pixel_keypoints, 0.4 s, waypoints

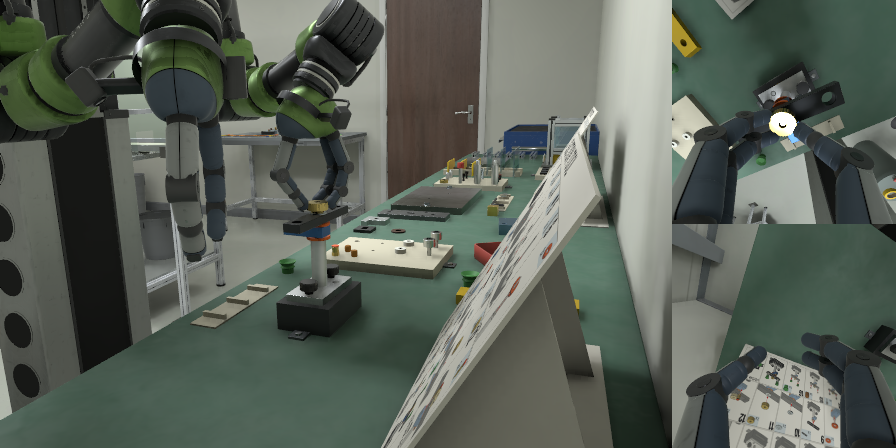R -110 5 436, 3 97 23, -12 -22 97, 38, tips 0 -28 145, 12 27 147, -12 27 147. L -31 -35 762, 6 97 25, -85 18 -49, 18, tips 0 18 143, 12 -21 146, -12 -12 144. Base. Camera 313, -3 -97 -23

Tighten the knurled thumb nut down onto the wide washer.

R349278499t500500501i500500500m500500500 L472330496463465492494457499t500508501i500494500m500490501 B500500500
